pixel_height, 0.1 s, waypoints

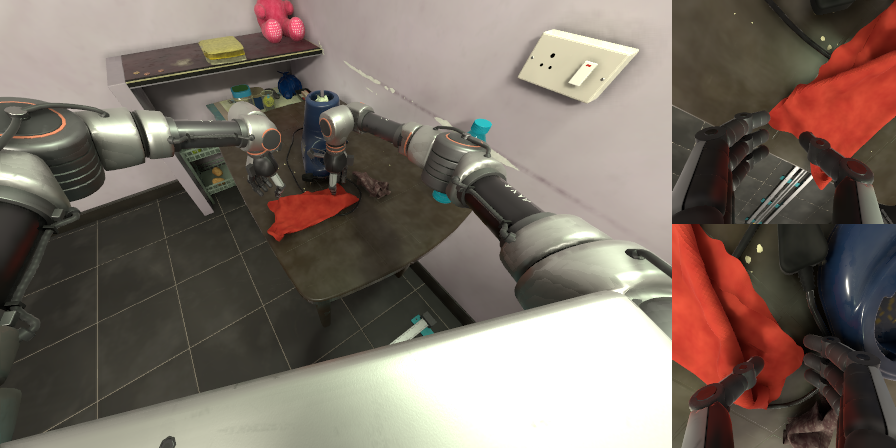R -1 567 595, 0 100 0, 20 0 98, 45, tips 0 -32 145, 23 31 146, 0 31 147, -23 31 147. L -212 523 524, 0 100 0, 87 0 -49, 34, tips 0 26 145, 23 -25 147, 0 -25 147, -23 -25 147. Base. Head -12 53. Camera 596, 0 80 60, 100 0 0

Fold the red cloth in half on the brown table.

R335186019500502500501t500500500i500500500m500500500r500500500 L270190073500500500499t500500499i500499500m500501500r500500500 B500501500 E498500
